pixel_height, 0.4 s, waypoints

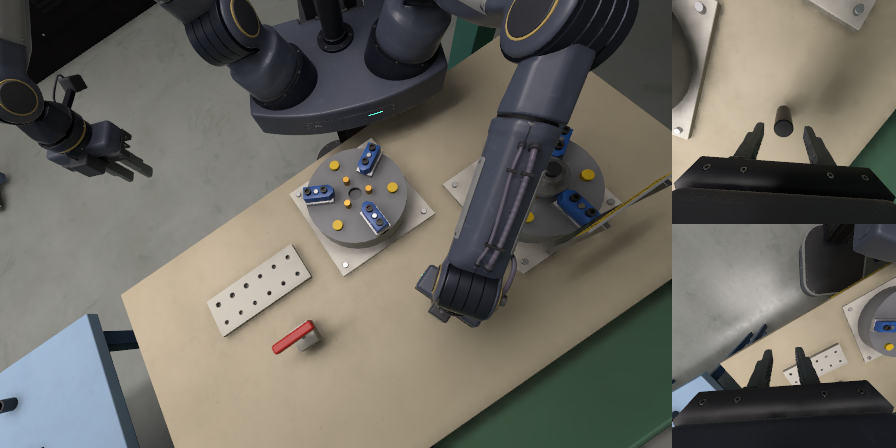R -483 471 274, 1 100 0, 99 -1 13, 32. L 89 667 40, 0 100 0, 80 -1 -60, 56. Base. Camera 763, -18 94 29, 98 19 0

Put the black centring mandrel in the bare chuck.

R135172292500501500500 L441299069500500501500 B500500500
